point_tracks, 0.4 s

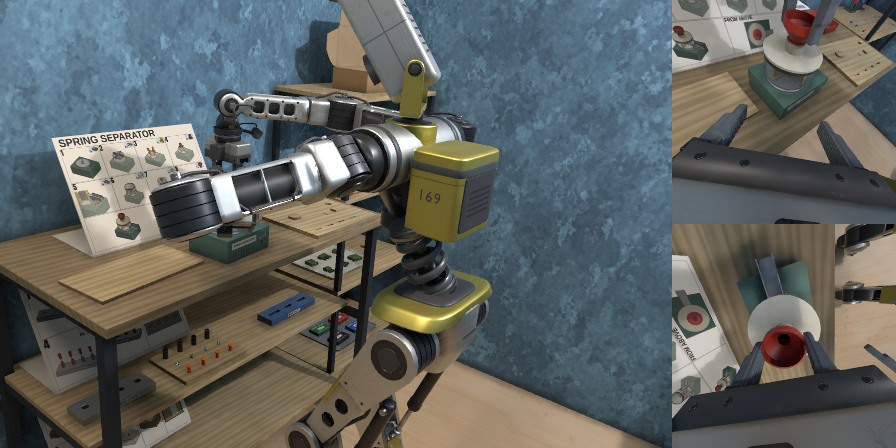R -272 -89 1418, -8 94 33, 82 25 -51, 53. L -250 7 1294, -17 26 95, 98 2 17, 98. Base. Camera 573, 8 -94 -33
0: (226.7, 139.3, 1.378)
1: (215.2, 183.8, 1.436)
2: (236.4, 190.3, 1.399)
10: (224.1, 210.9, 1.180)
11: (251.1, 226.3, 1.304)
12: (198.0, 225.4, 1.283)
base: (0.000, 0.000, 0.000)

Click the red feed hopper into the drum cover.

0: (226.4, 138.4, 1.378)
1: (216.5, 183.6, 1.433)
2: (235.1, 189.0, 1.401)
10: (223.8, 210.8, 1.180)
11: (250.8, 226.3, 1.304)
12: (197.8, 225.3, 1.284)
